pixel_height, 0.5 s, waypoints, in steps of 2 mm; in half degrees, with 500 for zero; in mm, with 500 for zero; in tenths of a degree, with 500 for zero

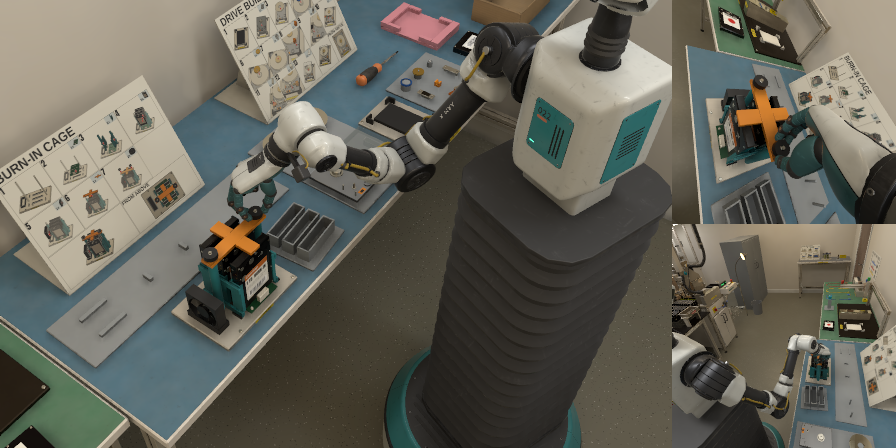R -156 1098 1024, 1 100 -1, -98 0 -20, 19, tips 10 29 124, 25 62 125, 6 64 125, -10 40 60, -21 40 54. Base. Camera 2154, 1 74 67, 100 -1 0

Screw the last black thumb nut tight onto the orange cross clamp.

R253210528501556500483t514536484i496484494m499485492r499502496l500501498 B500500500
